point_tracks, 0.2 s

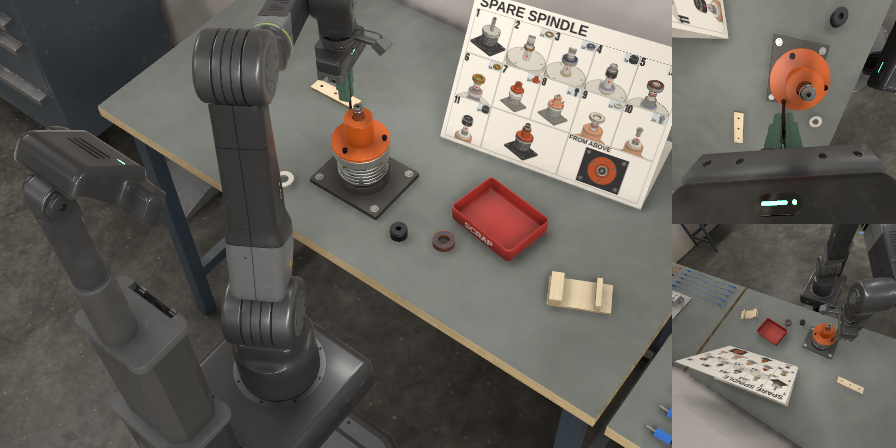R 19 -245 1665, 10 62 78, -42 74 -53, 4. Base. Camera 1349, -9 -62 -78
0: (339.0, 41.5, 1.572)
1: (347.7, 87.2, 1.672)
2: (342.3, 95.8, 1.659)
base: (0.000, 0.000, 0.000)

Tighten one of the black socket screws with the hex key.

0: (340.6, 41.2, 1.574)
1: (350.7, 88.9, 1.671)
2: (342.1, 94.0, 1.664)
